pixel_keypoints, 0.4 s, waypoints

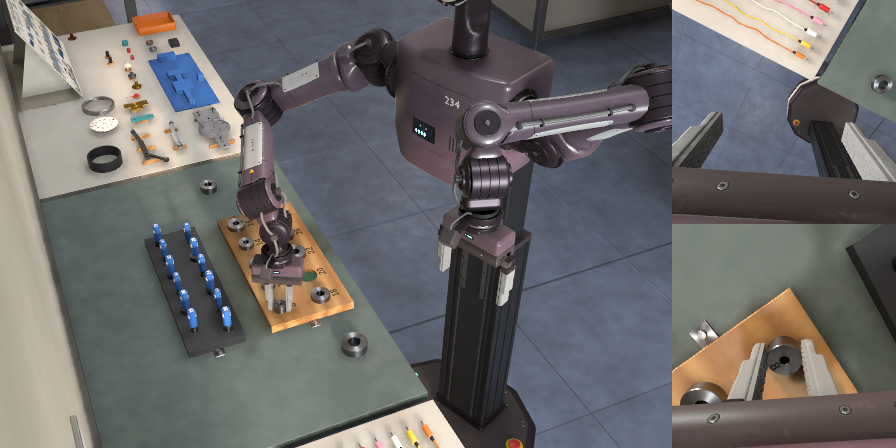R -127 181 1925, 0 84 54, -99 -6 10, 31. L 227 92 1413, 1 79 62, -70 -43 57, 110. Base. Camera 1350, -1 -79 -62

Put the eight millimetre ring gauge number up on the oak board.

R440561494447621500439620498 L641497500605555500666610500 B500500500
